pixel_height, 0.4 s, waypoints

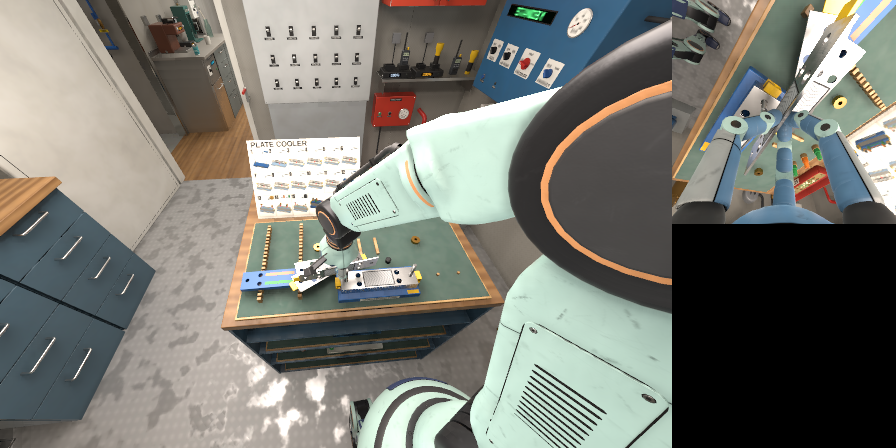R 3 541 324, -3 99 15, -24 -16 96, 1, tips 0 -11 146, 5 4 146, -6 4 146. Base. Head -5 49. Camera 680, 0 75 66, 100 0 0

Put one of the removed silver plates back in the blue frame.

R336257162500500500499t500511495i488492492m512492492 B500500500
